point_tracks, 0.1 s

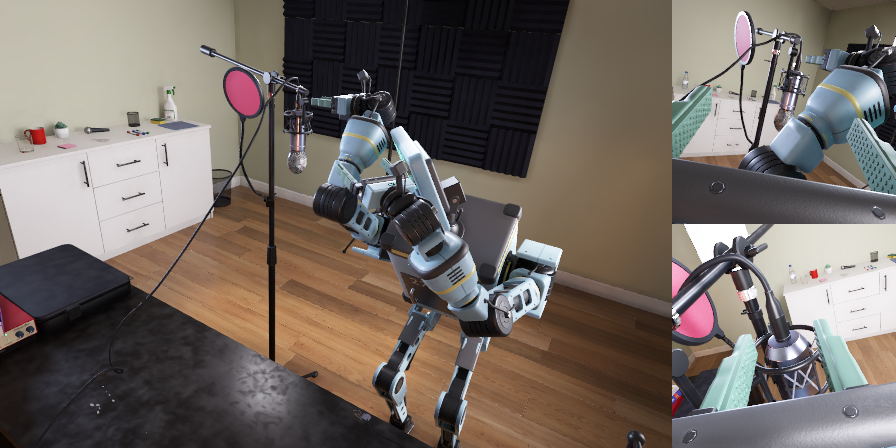R -48 -375 1352, -86 -23 46, 51 -30 81, 47. L 63 -129 1003, -46 -61 65, 87 -17 46, 110. Camera 855, 6 -91 -41
0: (353.9, 104.3, 1.297)
1: (313.3, 101.0, 1.325)
2: (325.1, 99.4, 1.379)
10: (391.4, 196.5, 0.925)
11: (386.2, 163.2, 1.033)
12: (337.8, 169.3, 0.973)

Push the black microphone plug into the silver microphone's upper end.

0: (355.7, 103.6, 1.269)
1: (316.6, 101.0, 1.315)
2: (331.2, 99.4, 1.363)
10: (391.5, 196.4, 0.925)
11: (386.2, 163.1, 1.033)
12: (337.8, 169.3, 0.973)
